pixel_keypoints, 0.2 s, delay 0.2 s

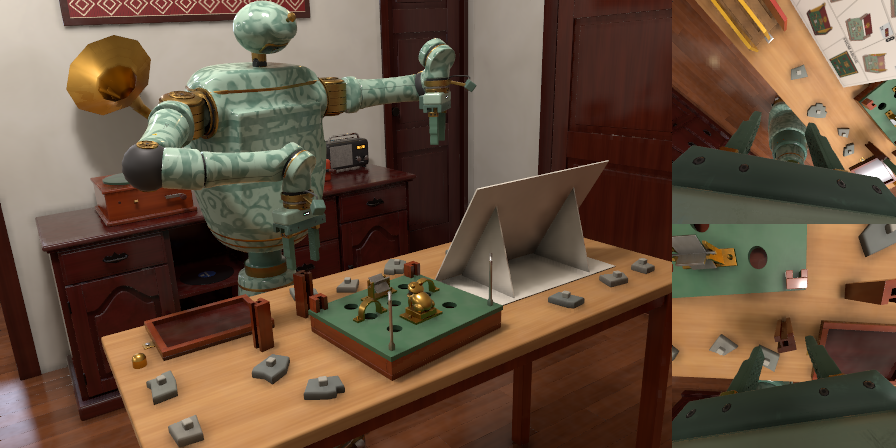R -71 77 1237, 7 96 28, -69 25 -68, 58. L 273 -230 1522, 6 96 29, -40 29 -87, 62. Base. Camera 555, -6 -96 -29

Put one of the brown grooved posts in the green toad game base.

R462497511478566510453583511 L600302500 B500500500
